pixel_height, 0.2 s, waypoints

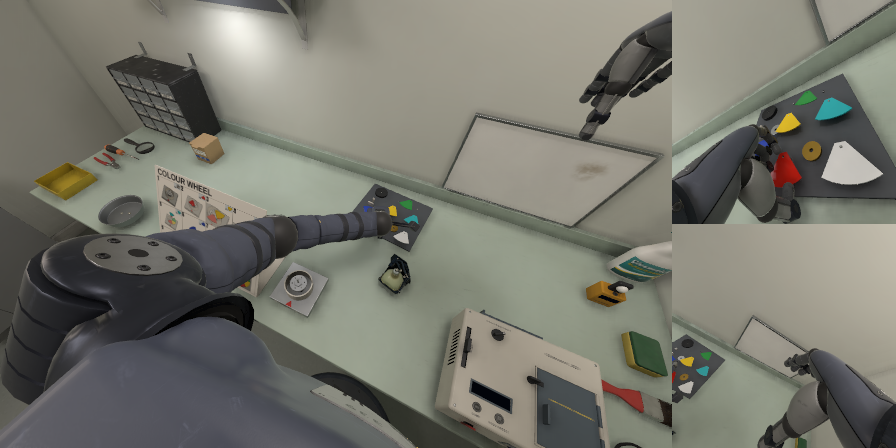R 379 193 357, 0 100 0, 55 0 83, 96, tips 15 -12 123, 21 106 124, 4 106 125, -13 107 122, -28 104 102. L 168 742 550, 7 99 11, -16 12 -98, 27, tips 16 -18 107, 16 -77 108, 6 -44 67, -10 -41 59, -22 -41 53. Head 34 53. Camera 763, 0 80 61, 100 0 0

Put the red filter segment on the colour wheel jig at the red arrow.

R590111570 L380226024500500500485t500496499i501505499m500500500r500500500l500500500
